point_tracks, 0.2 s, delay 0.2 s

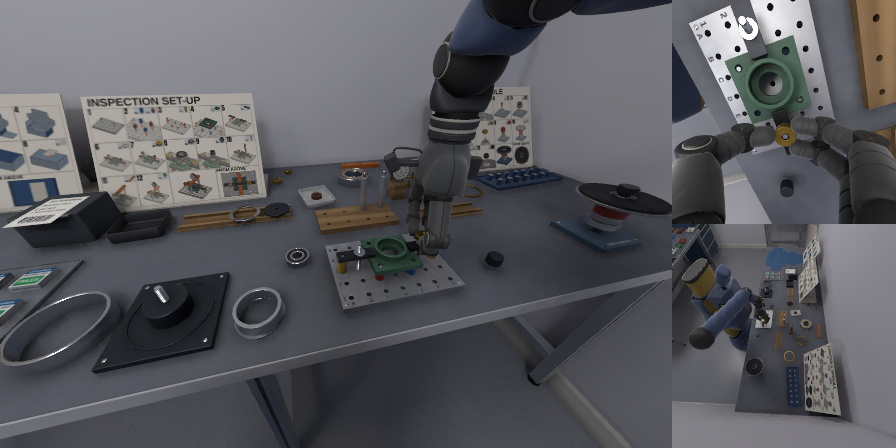R 158 28 408, 1 83 56, 16 -55 82, 15, tips 0 -21 158, 15 17 159, -15 17 160. Base. Head -3 34. Camera 316, 0 -83 -56
0: (438.0, 176.3, 0.341)
1: (422.9, 244.7, 0.394)
2: (420.0, 232.9, 0.423)
3: (0.000, -0.021, 0.158)
4: (0.015, 0.017, 0.159)
5: (-0.015, 0.017, 0.160)
base: (0.000, 0.000, 0.000)
head: (-0.053, 0.594)

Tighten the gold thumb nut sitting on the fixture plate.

0: (437.7, 175.6, 0.341)
1: (420.4, 241.2, 0.401)
2: (421.8, 234.9, 0.416)
3: (0.000, -0.016, 0.156)
4: (0.015, 0.013, 0.158)
5: (-0.015, 0.012, 0.158)
